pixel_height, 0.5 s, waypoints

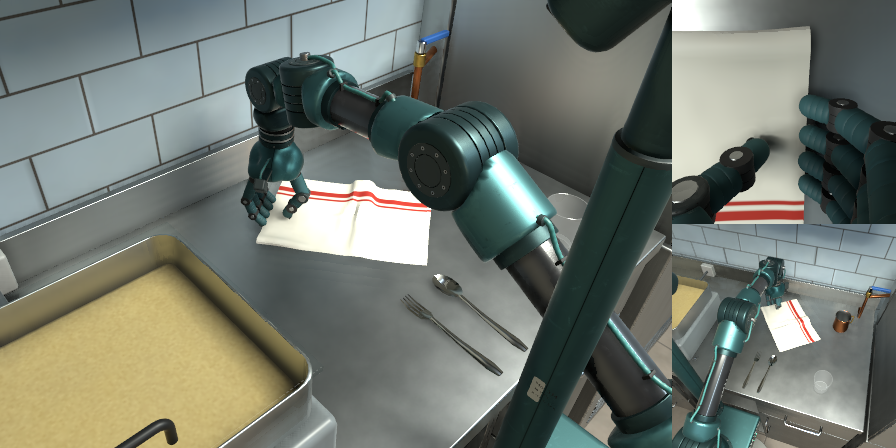R -82 675 860, -2 100 1, -99 -2 17, 21, tips 0 -20 144, 35 18 146, 12 19 147, -12 18 147, -35 19 146. Camera 697, 2 64 77, 100 -4 0

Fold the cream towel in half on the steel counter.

R276209018500500500496t500503500i500497500m500496500r500497500l500497500
